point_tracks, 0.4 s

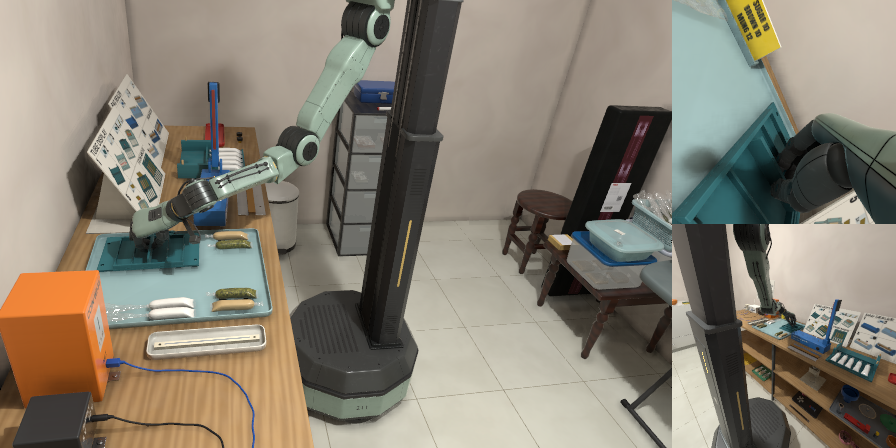R -526 58 1411, -28 50 82, -95 -1 -32, 1, tips 20 46 149, 31 66 150, 8 66 150, -13 49 72. Base. Camera 836, 9 -86 -50
0: (148.6, 222.6, 1.313)
1: (153.7, 243.6, 1.415)
2: (145.7, 243.6, 1.408)
3: (0.020, 0.046, 0.149)
4: (0.031, 0.066, 0.150)
5: (0.008, 0.066, 0.150)
6: (-0.013, 0.049, 0.072)
base: (0.000, 0.000, 0.000)

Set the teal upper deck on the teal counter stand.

0: (148.1, 213.4, 1.299)
1: (153.1, 235.3, 1.401)
2: (145.4, 235.3, 1.394)
3: (0.021, 0.058, 0.145)
4: (0.030, 0.062, 0.148)
5: (0.007, 0.060, 0.147)
6: (-0.013, 0.050, 0.068)
